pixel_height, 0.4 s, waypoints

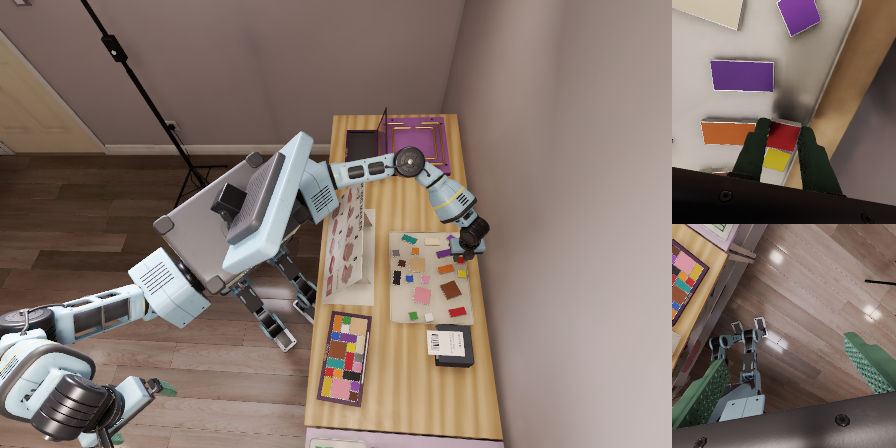R -437 781 42, 0 100 0, -73 0 -69, 110. L 371 1267 581, 0 100 0, 100 0 2, 28. Base. Camera 1310, -6 86 51, 100 7 0

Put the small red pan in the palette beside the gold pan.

R143413530 L456234183500524501496 B500500500
